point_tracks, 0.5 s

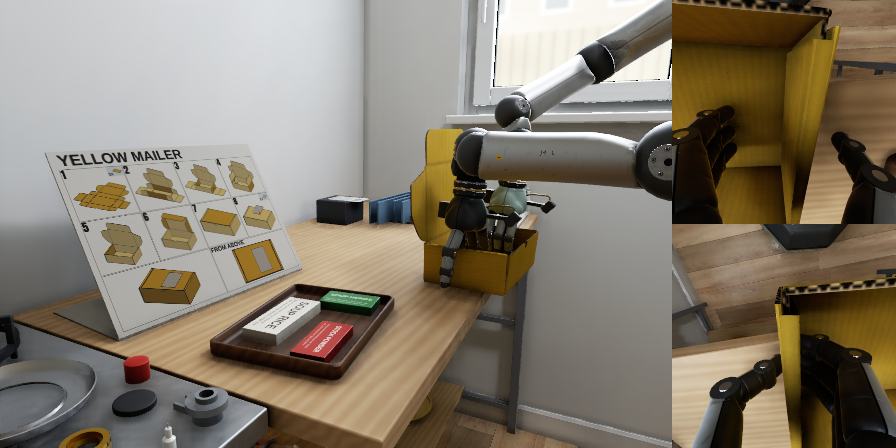R 378 57 1079, -8 97 25, -56 16 -81, 4, tips 0 -5 141, 23 16 144, 0 16 144, -23 16 144. L 234 93 897, -8 98 15, -58 8 -81, 106, tips 0 63 145, 23 -60 147, 0 -61 147, -23 -61 147. Base. Camera 1138, -1 -98 -20
0: (508.9, 196.7, 1.050)
1: (501.6, 247.0, 1.089)
2: (498.7, 249.1, 1.070)
3: (0.000, -0.005, 0.141)
4: (0.023, 0.016, 0.144)
5: (0.000, 0.016, 0.144)
6: (-0.023, 0.016, 0.144)
10: (465.9, 209.6, 0.879)
11: (444.9, 277.7, 0.846)
12: (469.4, 267.0, 0.948)
13: (0.000, 0.063, 0.145)
14: (0.023, -0.060, 0.147)
15: (0.000, -0.061, 0.147)
16: (-0.023, -0.061, 0.147)
base: (0.000, 0.000, 0.000)

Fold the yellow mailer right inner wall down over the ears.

0: (506.3, 196.3, 1.039)
1: (500.8, 246.1, 1.083)
2: (498.3, 248.6, 1.067)
10: (467.5, 214.8, 0.883)
11: (445.1, 281.2, 0.846)
12: (468.3, 273.2, 0.949)
13: (0.000, 0.062, 0.145)
14: (0.023, -0.055, 0.149)
16: (-0.023, -0.061, 0.146)
base: (0.000, 0.000, 0.001)
